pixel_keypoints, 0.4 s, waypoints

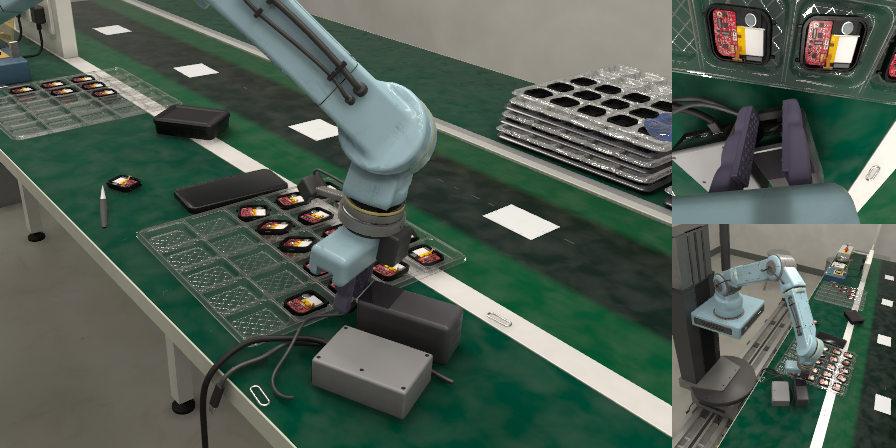R 23 72 820, -14 84 53, 55 -37 74, 22. Camera 484, 2 -88 -47

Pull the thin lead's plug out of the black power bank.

R515479504503634501521615490
